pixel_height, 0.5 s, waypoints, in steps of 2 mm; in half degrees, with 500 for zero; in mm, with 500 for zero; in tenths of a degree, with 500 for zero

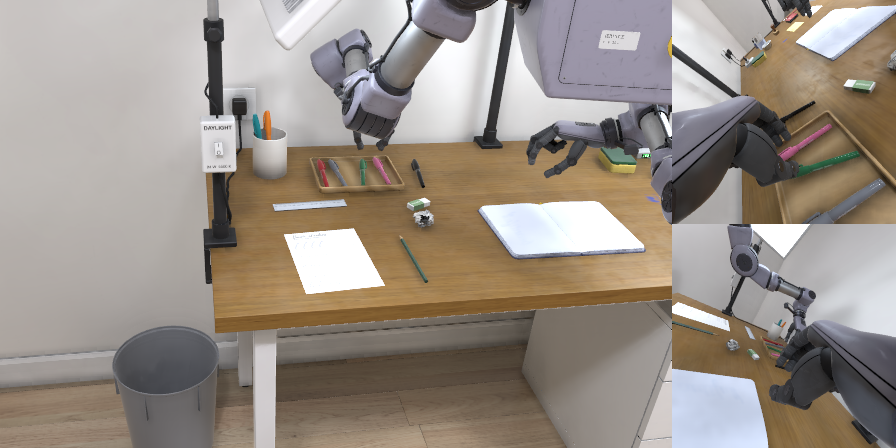R 471 620 1369, -55 84 1, -80 -53 27, 29, tips 15 24 124, 22 68 125, 5 68 125, -11 40 66, -27 37 59. L 116 660 1532, 0 100 0, -98 0 -19, 32, tips 15 -24 124, 23 -70 126, 5 -70 125, -11 -40 66, -27 -38 59. Base. Camera 1479, 3 50 87, 100 -5 0

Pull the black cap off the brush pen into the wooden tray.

R540164430500500500499t500501500i500501499m500500500r500500501l500500501 L413145401499512500501t500500500i500500500m500500500r500500500l500500500 B500500500
